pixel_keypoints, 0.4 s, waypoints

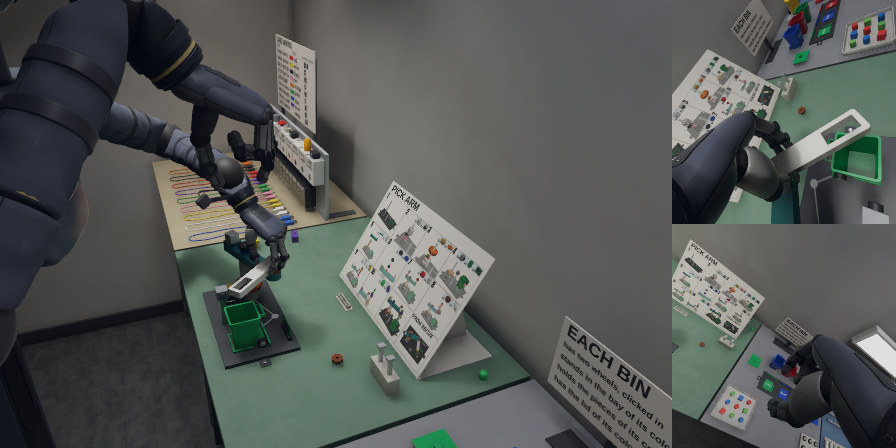R -113 -58 603, -1 88 47, 93 -16 33, 23, tips 14 21 124, 15 74 125, 6 43 74, -10 40 66, -21 39 59. L -156 93 1146, -1 90 43, -88 -21 42, 26, tips 15 -25 124, 25 -65 125, 7 -66 125, -10 -43 56, -22 -42 51. Base. Camera 788, 1 -88 -47

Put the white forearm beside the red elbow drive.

R395271500384429499423422502t500500500i500500500m500500499r500500500l500500500 L427488500420557501439565499t500503500i500498500m500498500r500500500l501501500 B500500500
